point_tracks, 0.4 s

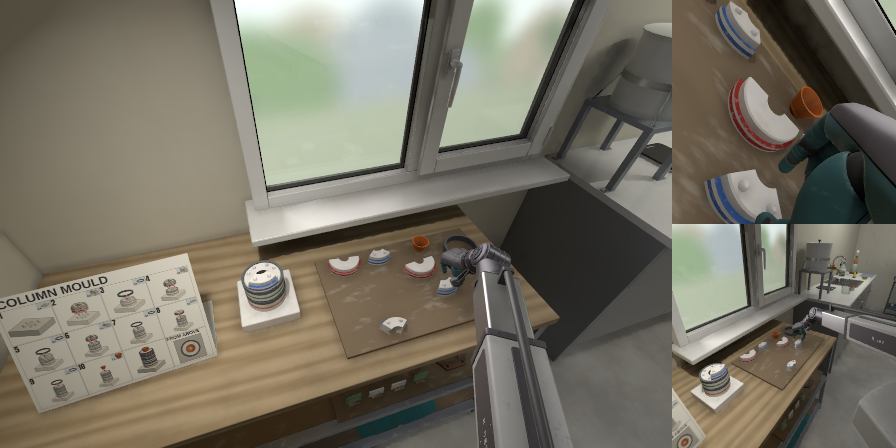R 352 162 1015, 16 69 71, -38 -62 69, 20, tips 15 20 122, 16 75 123, 6 36 87, -9 31 78, -18 32 70. Base. Camera 883, 0 -74 -68
0: (452.8, 251.1, 0.929)
1: (453.5, 280.4, 1.001)
2: (445.4, 270.8, 1.028)
3: (0.015, 0.020, 0.122)
4: (0.016, 0.075, 0.123)
5: (0.006, 0.036, 0.087)
6: (-0.009, 0.031, 0.078)
7: (-0.018, 0.032, 0.070)
base: (0.000, 0.000, 0.000)

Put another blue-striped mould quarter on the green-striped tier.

0: (450.8, 258.3, 0.945)
1: (451.7, 286.5, 1.016)
2: (443.6, 276.9, 1.044)
4: (0.015, 0.076, 0.123)
6: (-0.009, 0.031, 0.077)
7: (-0.017, 0.032, 0.071)
